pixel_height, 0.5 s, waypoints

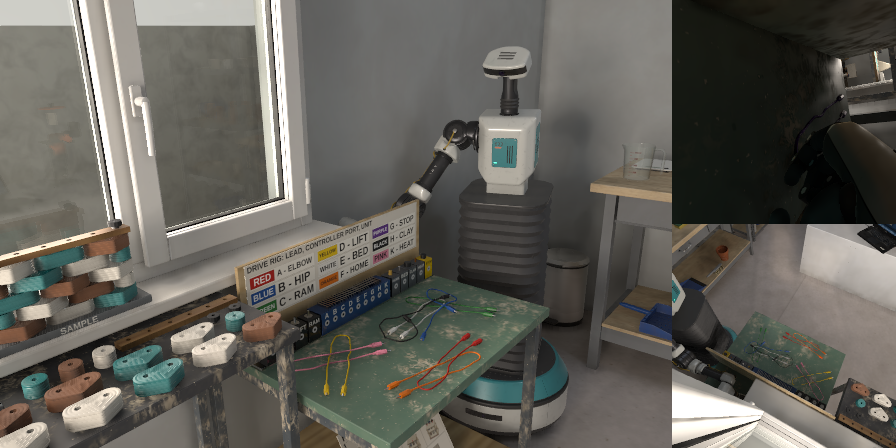R -86 772 1726, -50 86 11, -22 0 -98, 11, tips 17 28 106, 17 65 108, 6 43 74, -10 40 66, -21 39 59. Base. Camera 783, -1 30 95, 100 4 0

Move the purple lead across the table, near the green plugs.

R319286011500500500499t500500501i500500499m500500500r500500500l500500500 B566480499
